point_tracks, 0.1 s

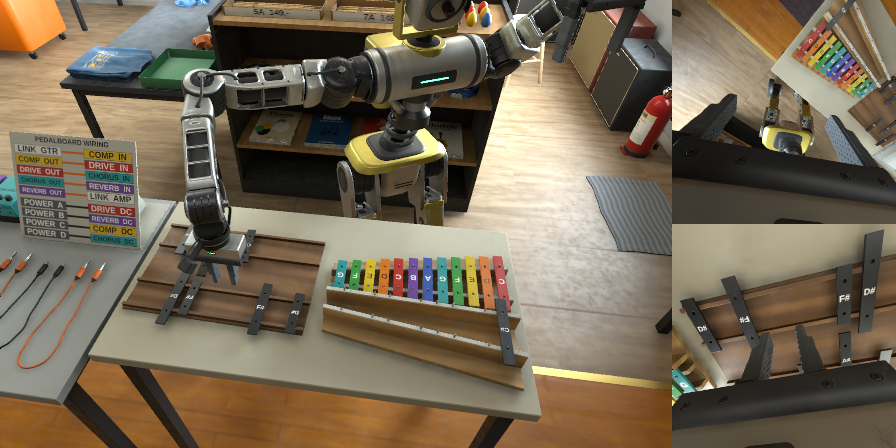R -240 116 944, 0 71 70, -99 -11 11, 30. L 438 -304 754, 0 71 70, -94 24 -24, 110. Base. Camera 852, 0 -71 -70
0: (213.3, 238.4, 0.859)
1: (235.3, 277.7, 0.941)
2: (213.5, 275.0, 0.947)
10: (618.7, -29.3, 0.670)
11: (556.4, 53.5, 0.738)
12: (616.6, 42.9, 0.769)
base: (0.000, 0.000, 0.000)

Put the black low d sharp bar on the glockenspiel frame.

0: (186.8, 235.9, 0.866)
1: (210.8, 275.2, 0.947)
2: (189.3, 272.4, 0.953)
